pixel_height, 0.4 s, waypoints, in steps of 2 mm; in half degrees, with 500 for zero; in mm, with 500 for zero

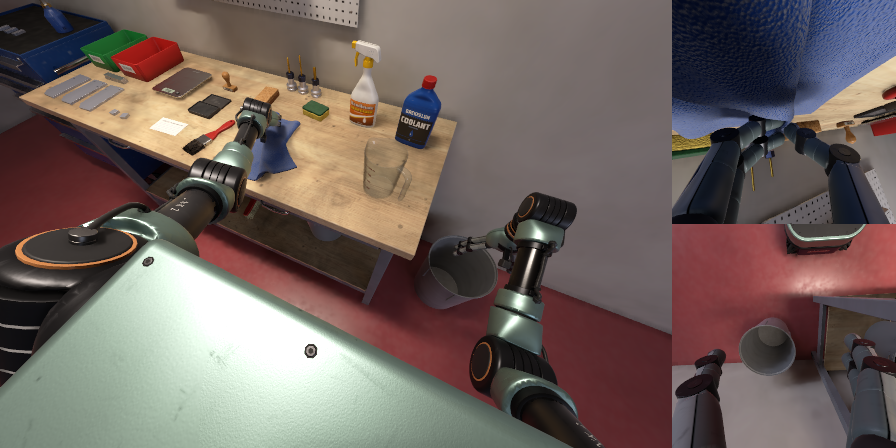R 424 629 272, 0 100 0, -90 0 43, 126, tips 0 -75 146, 12 74 147, -12 74 147. L -255 553 818, -11 61 78, -97 -22 4, 0, tips 0 9 144, 12 -8 146, -12 -6 145. Camera 1489, 0 85 53, 100 0 0

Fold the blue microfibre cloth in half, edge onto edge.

R483258430500500500500 L269119467t500498499i500502499m500501500
